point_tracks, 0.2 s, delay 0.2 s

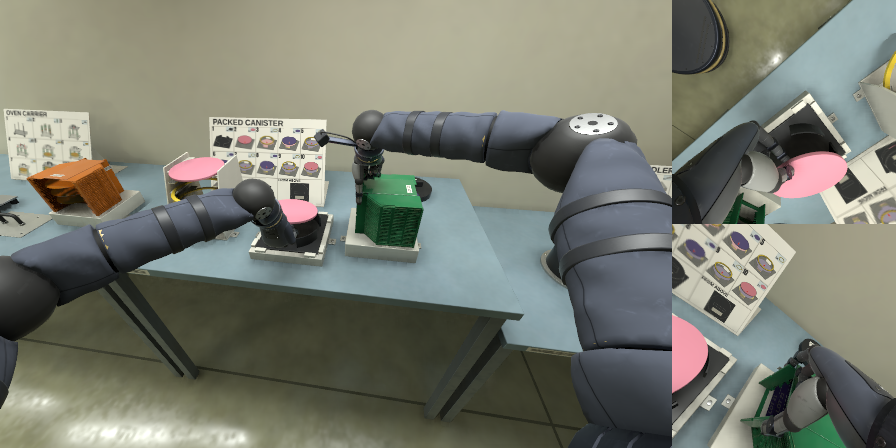R 66 -93 704, 0 79 62, 12 -61 78, 56, tips 15 -2 125, 15 93 126, 6 45 63, -10 43 56, -22 42 51. L -138 -6 674, 14 -31 94, 5 -95 -32, 0, tips 15 -39 124, 16 -55 125, 6 -45 63, -10 -43 56, -22 -42 51. Base. Head -17 38. Camera 531, 0 -79 -62
0: (361.8, 146.1, 0.630)
1: (358.4, 196.2, 0.674)
2: (359.7, 182.0, 0.734)
3: (0.015, -0.002, 0.125)
4: (0.015, 0.093, 0.126)
5: (0.006, 0.045, 0.063)
6: (-0.010, 0.043, 0.056)
7: (-0.022, 0.042, 0.051)
10: (263.9, 237.3, 0.561)
11: (282.1, 217.2, 0.671)
12: (282.3, 224.4, 0.678)
13: (0.015, -0.039, 0.124)
14: (0.016, -0.055, 0.125)
15: (0.006, -0.045, 0.063)
16: (-0.010, -0.043, 0.056)
17: (-0.022, -0.042, 0.051)
base: (0.000, 0.000, 0.000)
head: (-0.298, 0.664)

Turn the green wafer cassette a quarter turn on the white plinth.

0: (361.7, 145.4, 0.630)
1: (358.0, 196.0, 0.672)
2: (359.9, 181.2, 0.735)
3: (0.016, -0.005, 0.125)
4: (0.015, 0.096, 0.126)
7: (-0.021, 0.041, 0.051)
10: (263.8, 237.4, 0.561)
11: (282.0, 217.2, 0.671)
12: (282.1, 224.5, 0.678)
13: (0.018, -0.052, 0.119)
14: (0.018, -0.043, 0.121)
